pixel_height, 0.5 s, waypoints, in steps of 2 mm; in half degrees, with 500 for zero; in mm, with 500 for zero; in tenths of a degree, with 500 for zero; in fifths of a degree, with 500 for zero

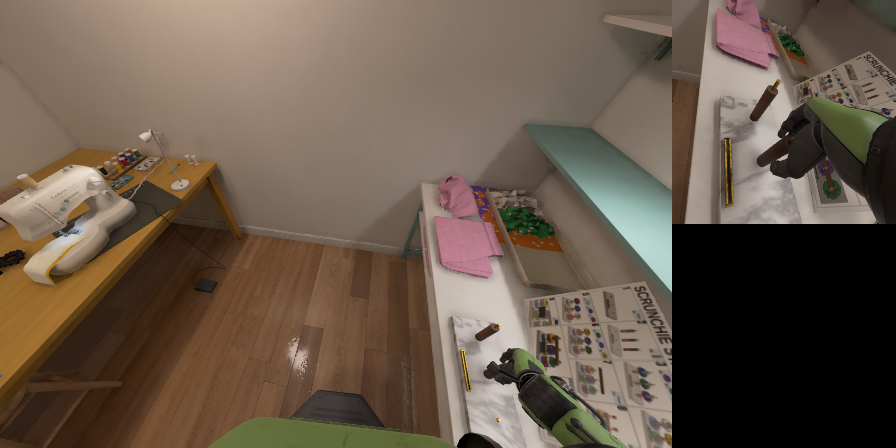R 455 719 113, 0 100 0, 74 0 67, 39, tips 15 19 125, 24 73 125, 6 74 125, -10 40 66. Base. Head 5 48. Camera 1586, 0 74 67, 100 0 0

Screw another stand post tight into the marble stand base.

R502369433499430501501t500500500i500500500m500500500r500500499 B500500500 E500501
